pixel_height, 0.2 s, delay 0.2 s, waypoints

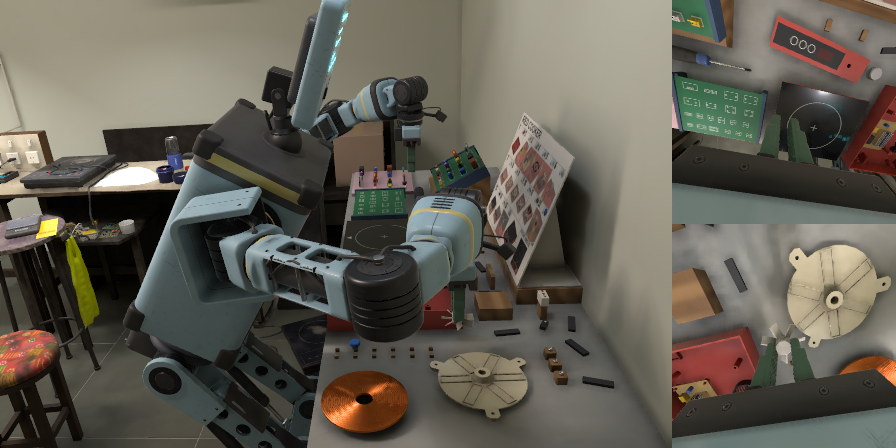R 188 580 899, 0 100 -1, -9 -1 -100, 20. L 175 476 1478, -1 100 0, -8 0 -100, 12. Base. Camera 673, -3 39 92, 100 7 0

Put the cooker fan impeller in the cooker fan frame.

R416292094501498500480 L410165197500500500500 B500500500
